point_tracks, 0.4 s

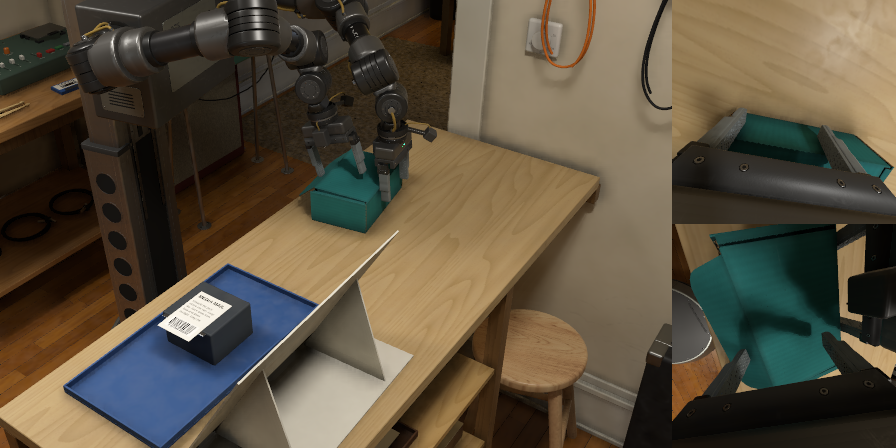R 11 -126 1846, 29 86 41, 85 -3 -53, 101. L 137 -91 1864, 8 84 53, -44 51 -74, 100. Base. Camera 1879, -1 -83 -56
0: (324.4, 120.3, 1.796)
1: (317.6, 169.8, 1.878)
2: (362.4, 166.5, 1.814)
10: (392.1, 137.2, 1.801)
11: (384.0, 196.2, 1.820)
12: (403.9, 171.8, 1.909)
base: (0.000, 0.000, 0.000)

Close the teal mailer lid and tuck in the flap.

0: (323.7, 120.0, 1.796)
1: (318.0, 169.8, 1.878)
2: (362.2, 165.8, 1.813)
10: (391.2, 137.4, 1.801)
11: (382.7, 196.3, 1.821)
12: (403.2, 172.0, 1.909)
